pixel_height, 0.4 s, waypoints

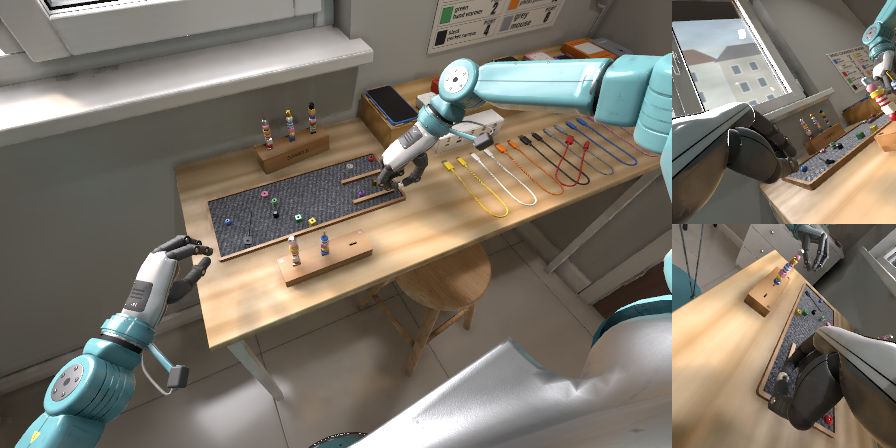R 131 490 463, 7 100 2, -96 7 -26, 1, tips 17 35 106, 18 57 107, 6 45 64. L -223 468 280, 32 59 74, 0 79 -62, 2, tips 15 -38 124, 21 -55 125, 4 -56 125. Base. Camera 523, 0 80 60, 100 0 0

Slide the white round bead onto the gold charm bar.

R373189097499533500499t500503499i500497499m500500500 L203256055500500500499t500500500i500500500m500500500 B500500500
